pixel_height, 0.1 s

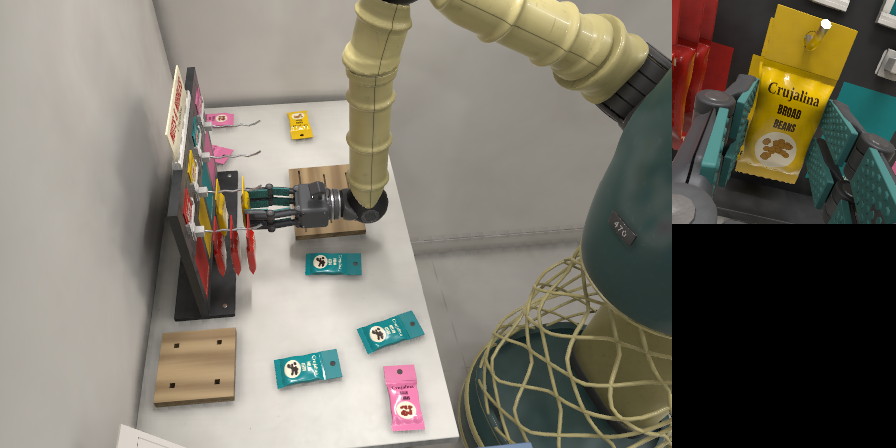R -161 808 748, -99 -3 -11, -11 0 99, 47. Base. Camera 951, 0 75 66, 100 0 0

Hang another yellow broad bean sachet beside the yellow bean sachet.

R245208142500500500498
